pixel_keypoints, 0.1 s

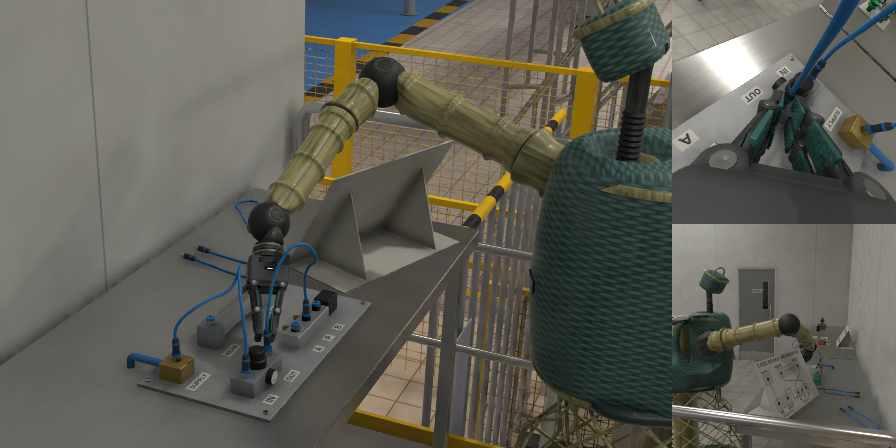R -136 205 1929, 0 90 -43, -98 -8 -16, 13. Base. Camera 1036, 3 -92 -40

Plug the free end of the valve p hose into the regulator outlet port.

R431578500434665501424663502 B500500500
